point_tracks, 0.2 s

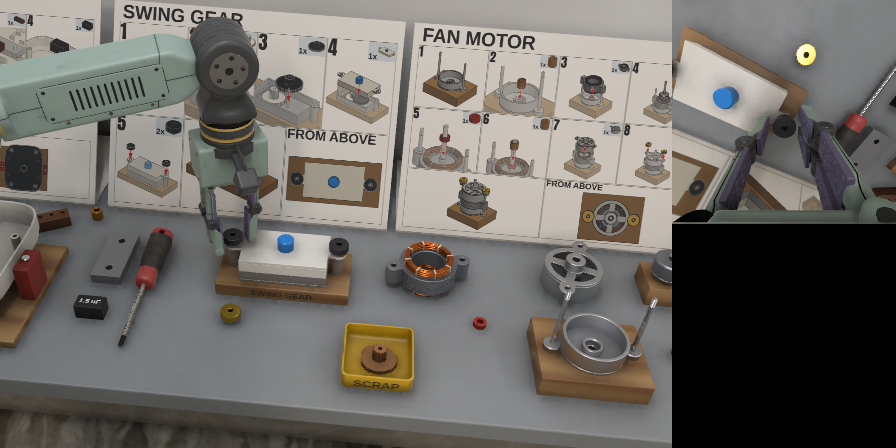R -134 9 956, -5 78 62, -92 21 -33, 34. Camera 686, 5 -78 -62
0: (227.6, 152.4, 0.881)
1: (251.8, 225.5, 0.965)
2: (211.6, 234.3, 0.947)

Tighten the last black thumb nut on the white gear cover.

0: (227.0, 152.2, 0.881)
1: (245.2, 219.6, 0.974)
2: (216.9, 239.9, 0.939)
